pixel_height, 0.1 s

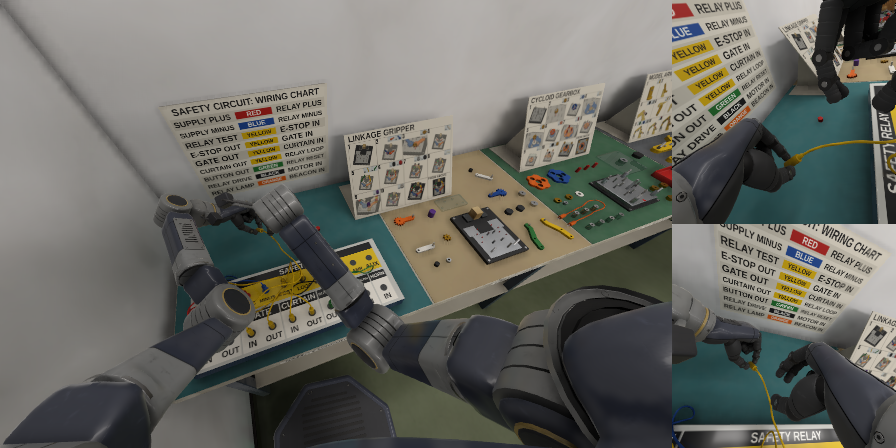R -170 514 401, -27 96 0, 1 0 100, 24, tips 15 27 125, 24 67 126, 6 67 126, -10 40 66, -21 39 60. L -249 608 466, 37 93 -4, -45 14 -88, 1, tips 15 -34 125, 16 -57 127, 7 -44 68, -10 -42 60, -22 -40 55. Base. Head -11 52. Camera 708, 0 78 62, 100 0 0

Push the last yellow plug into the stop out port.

R271224195500500500499t500500500i499500500m500500500r500500499l500500500 L259228108493489487499t501493499i501507498m500500500r500500500l500500500 B500500500 E500500
